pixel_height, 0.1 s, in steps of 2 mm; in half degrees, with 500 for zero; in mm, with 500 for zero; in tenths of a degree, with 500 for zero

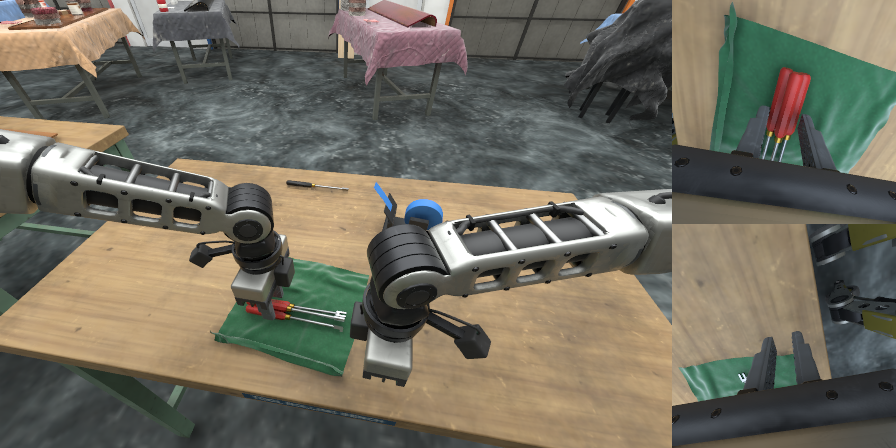R 63 414 165, 0 100 0, -21 0 -98, 20. L -112 445 277, 0 100 0, 18 0 98, 34. Base. Camera 1325, 0 68 73, 100 0 0

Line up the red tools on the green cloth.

R379358456500500500500 L272302439500500500509 B500500500
